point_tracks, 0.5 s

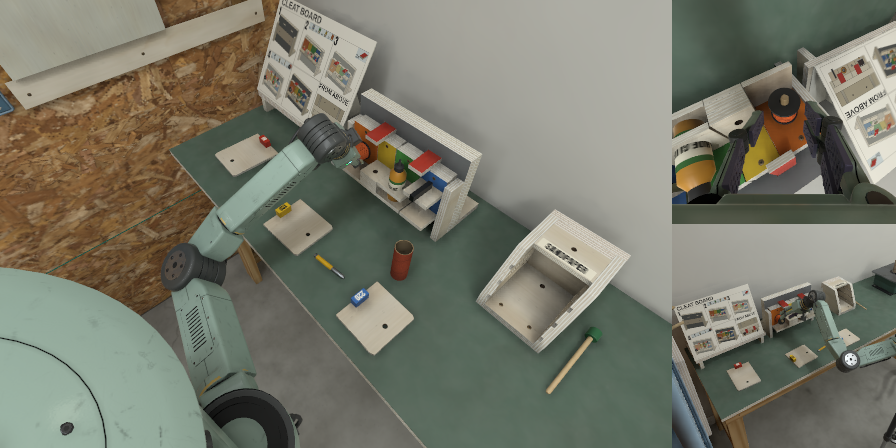R 39 -180 910, 26 -10 96, -51 -86 6, 52. Base. Camera 784, -3 -61 -79
0: (338.3, 145.3, 0.795)
1: (358.1, 162.7, 0.908)
2: (343.3, 138.3, 0.912)
base: (0.000, 0.000, 0.000)

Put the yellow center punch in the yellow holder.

0: (324.1, 153.7, 0.745)
1: (342.3, 183.4, 0.851)
2: (339.3, 159.4, 0.864)
